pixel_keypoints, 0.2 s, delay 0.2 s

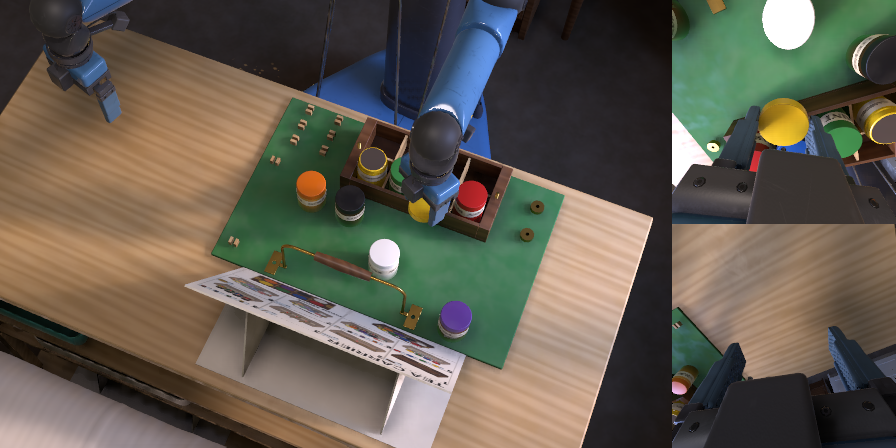R -409 -214 1633, 0 43 90, -76 -59 28, 94. L 151 -33 1668, 0 44 90, -61 -71 35, 52. Base. Camera 1614, 0 -43 -90

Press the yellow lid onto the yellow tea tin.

R238245500 L556356510546387510558432510 B500500500
